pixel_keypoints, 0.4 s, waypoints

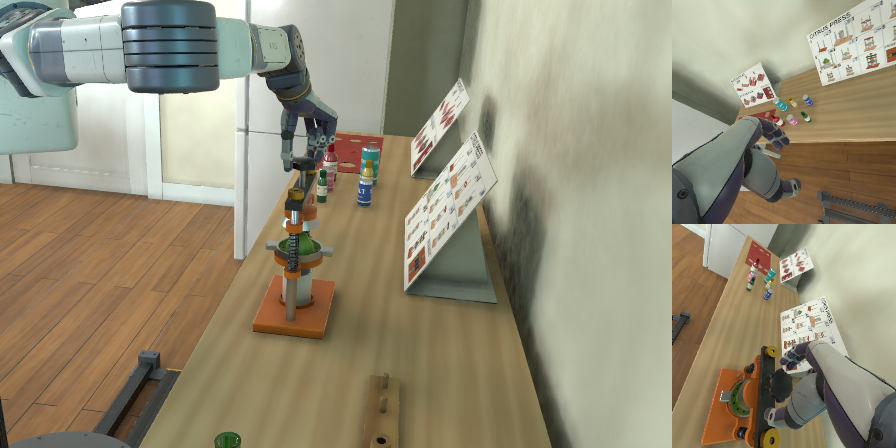R -60 -115 1146, -6 93 37, 51 -29 81, 68, tips 15 5 124, 24 88 125, 7 89 125, -10 40 66, -22 40 59. L -310 -392 1573, -6 92 38, -90 11 -42, 52, tips 15 -13 124, 24 -80 125, 7 -80 125, -10 -40 66, -21 -39 60. Base. Camera 636, 7 -92 -38

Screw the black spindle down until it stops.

R470300500469413495464390507t500500500i500500500m500501500r500500499l500500500 L372181500357258499388258501t500500500i500500500m500500500r500500500l500500500 B500500500
